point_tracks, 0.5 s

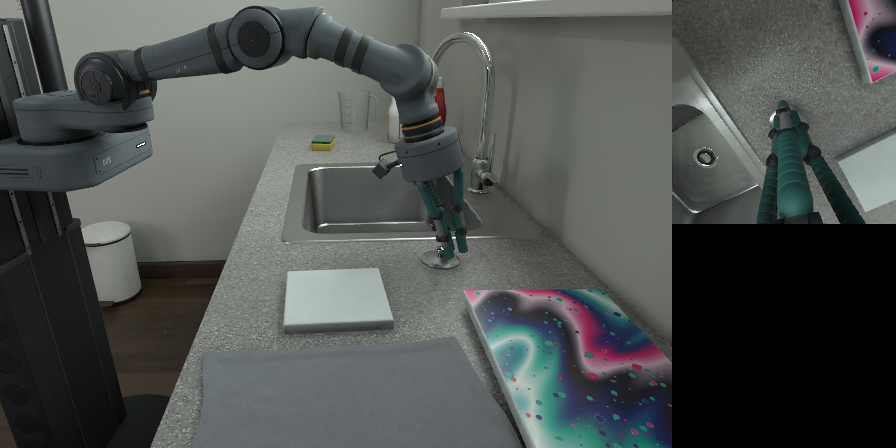R 201 39 820, 31 90 31, 25 23 -94, 14. Base. Camera 1300, -2 -92 -39
0: (435.3, 180.9, 0.783)
1: (447.6, 243.1, 0.836)
2: (457.2, 248.6, 0.804)
base: (0.000, 0.000, 0.000)

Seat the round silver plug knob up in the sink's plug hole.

0: (431.8, 180.4, 0.784)
1: (438.9, 241.0, 0.849)
2: (454.4, 250.7, 0.795)
